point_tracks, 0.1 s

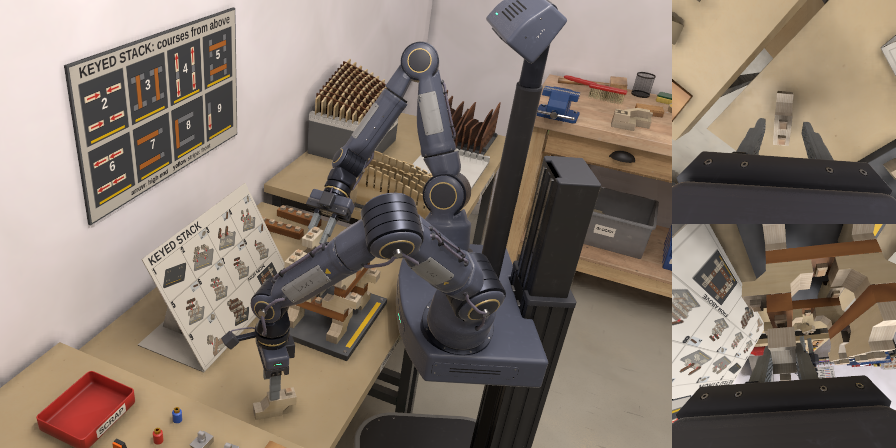R -50 37 1683, -37 88 -29, 90 27 -34, 29. L -136 337 1408, -6 85 52, -29 -51 81, 52. Base. Camera 1105, 6 -85 -52
0: (333.1, 196.2, 1.718)
1: (306.7, 234.9, 1.691)
2: (324.1, 240.3, 1.674)
10: (271.1, 339.4, 1.346)
11: (266.9, 371.1, 1.438)
12: (274.1, 395.1, 1.379)
base: (0.000, 0.000, 0.000)

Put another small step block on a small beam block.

0: (333.4, 196.6, 1.719)
1: (312.1, 236.9, 1.688)
2: (319.2, 239.1, 1.681)
10: (271.0, 339.3, 1.346)
11: (266.9, 371.0, 1.438)
12: (274.1, 395.1, 1.379)
base: (0.000, 0.000, 0.001)
